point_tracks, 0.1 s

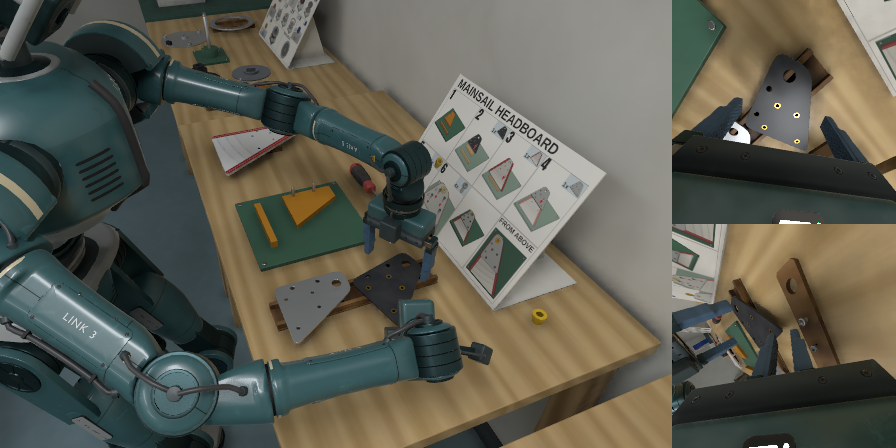R 114 175 822, -3 9 100, 3 100 -9, 19. L 112 67 924, 0 77 63, 80 38 -47, 110. Base. Camera 1541, 0 -77 -63
0: (419.0, 339.6, 0.703)
1: (404.0, 317.4, 0.824)
2: (405.1, 341.7, 0.821)
10: (400.9, 207.6, 0.848)
11: (426.6, 274.3, 0.894)
12: (366.4, 245.1, 0.954)
base: (0.000, 0.000, 0.000)

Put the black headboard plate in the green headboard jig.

0: (417.4, 337.9, 0.710)
1: (402.8, 316.2, 0.831)
2: (403.9, 340.2, 0.828)
10: (401.0, 211.4, 0.855)
11: (426.5, 277.5, 0.900)
12: (366.8, 248.2, 0.961)
